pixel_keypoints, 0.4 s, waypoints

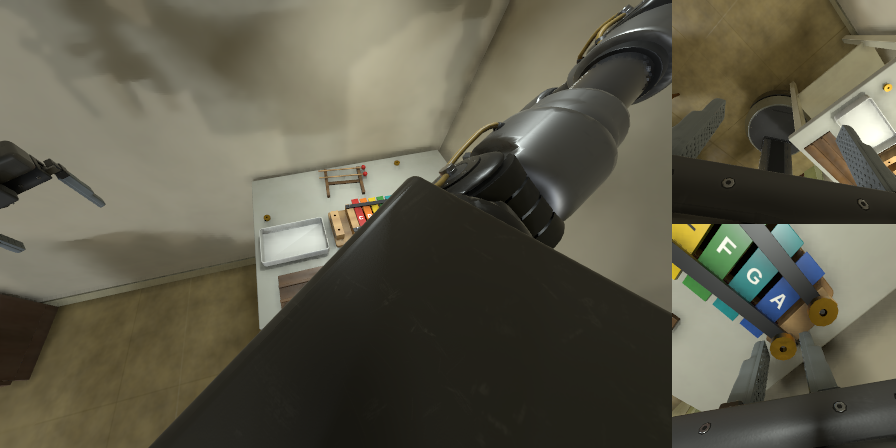R 483 -100 784, 0 54 84, 31 -80 51, 31. L -473 -5 379, 0 54 84, 66 -63 41, 110. Base. Head -49 57. Camera 689, 0 -54 -84

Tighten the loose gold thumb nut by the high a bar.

R656418500641464501631449500 L131414500 B500500500 E501500
